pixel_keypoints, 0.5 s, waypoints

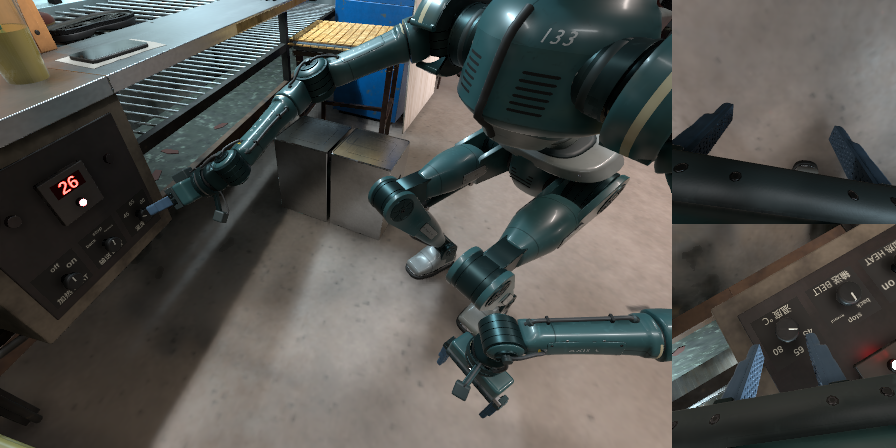R -407 -45 733, -89 36 29, -15 39 -91, 49. L 269 340 665, -3 73 68, -51 -60 62, 110. Camera 935, 3 -73 -68

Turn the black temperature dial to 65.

R348451519321476515302492516
